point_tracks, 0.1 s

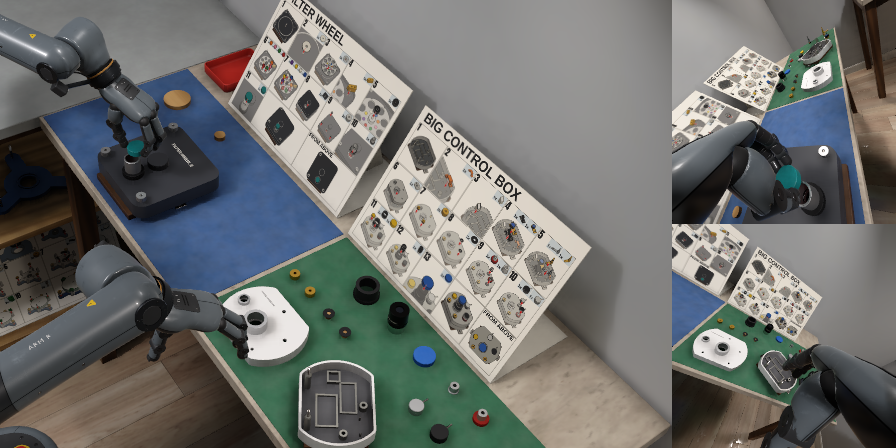R -202 172 1332, -8 70 71, 93 -20 30, 96, tips 17 -13 122, 29 106 123, 6 107 125, -18 107 121. L -383 -152 1778, -8 70 71, -95 -28 17, 29, tips 17 -23 123, 25 -69 124, 6 -69 124, -13 -42 59. Base. Camera 2180, 8 -70 -71
0: (191.7, 288.6, 1.247)
1: (154.0, 352.4, 1.315)
2: (233.3, 333.5, 1.350)
3: (0.017, -0.013, 0.122)
4: (0.029, 0.106, 0.123)
5: (0.006, 0.107, 0.125)
6: (-0.018, 0.107, 0.121)
10: (129.9, 93.7, 1.692)
11: (123.0, 140.2, 1.782)
12: (146.6, 147.0, 1.774)
13: (0.017, -0.023, 0.123)
14: (0.025, -0.069, 0.124)
15: (0.006, -0.069, 0.124)
16: (-0.013, -0.042, 0.059)
base: (0.000, 0.000, 0.000)

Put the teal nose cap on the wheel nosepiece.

0: (192.1, 288.6, 1.247)
1: (154.4, 352.4, 1.315)
2: (233.6, 333.5, 1.350)
10: (124.7, 95.0, 1.700)
11: (121.3, 142.1, 1.788)
12: (137.7, 147.0, 1.782)
13: (0.018, -0.029, 0.122)
14: (0.026, -0.066, 0.124)
15: (0.006, -0.067, 0.124)
